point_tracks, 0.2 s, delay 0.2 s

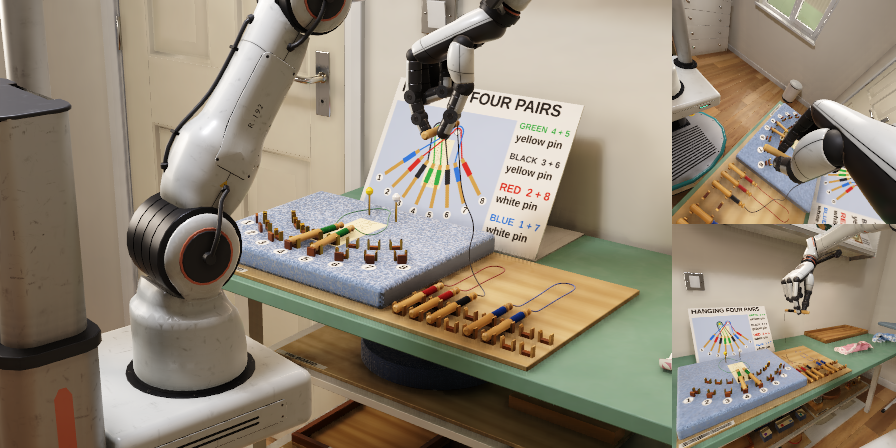R 158 -153 1697, -5 98 22, -86 -15 48, 0, tips 21 54 176, 22 84 177, 10 64 89, -15 61 79, -31 60 72. Camera 713, 0 -94 -33
0: (441.2, 48.6, 1.671)
1: (441.2, 126.3, 1.692)
2: (429.7, 124.9, 1.701)
3: (0.021, 0.054, 0.176)
4: (0.022, 0.084, 0.177)
5: (0.010, 0.064, 0.089)
6: (-0.015, 0.061, 0.079)
7: (-0.031, 0.060, 0.072)

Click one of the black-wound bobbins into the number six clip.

0: (412.1, 69.5, 1.722)
1: (412.9, 144.6, 1.743)
2: (401.5, 143.2, 1.752)
3: (0.022, 0.068, 0.172)
4: (0.024, 0.071, 0.173)
5: (0.010, 0.064, 0.088)
6: (-0.015, 0.062, 0.079)
7: (-0.030, 0.059, 0.072)
